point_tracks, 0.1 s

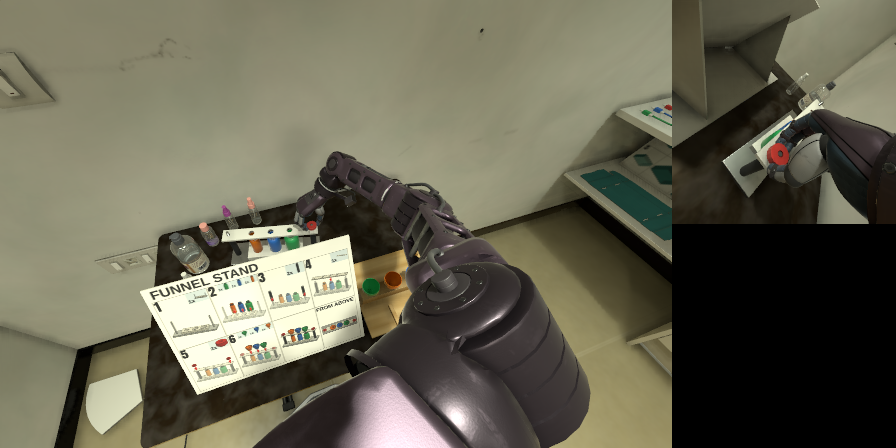R -72 1 772, 0 61 79, -93 30 -23, 23, tips 14 21 104, 20 57 105, 5 56 104, -9 34 55, -18 33 49. Base. Head -42 52. Camera 742, 0 -61 -79
0: (307.0, 194.9, 0.677)
1: (317.2, 221.3, 0.777)
2: (303.3, 225.7, 0.767)
3: (0.014, 0.021, 0.104)
4: (0.020, 0.057, 0.105)
5: (0.005, 0.056, 0.104)
6: (-0.009, 0.034, 0.055)
7: (-0.018, 0.033, 0.049)
base: (0.000, 0.000, 0.000)
head: (-0.741, 0.914)

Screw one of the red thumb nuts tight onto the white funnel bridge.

0: (306.7, 195.0, 0.676)
1: (314.7, 223.5, 0.772)
2: (306.1, 223.8, 0.771)
3: (0.015, 0.046, 0.095)
4: (0.019, 0.046, 0.102)
5: (0.005, 0.046, 0.101)
6: (-0.009, 0.034, 0.052)
7: (-0.018, 0.033, 0.047)
head: (-0.740, 0.914)
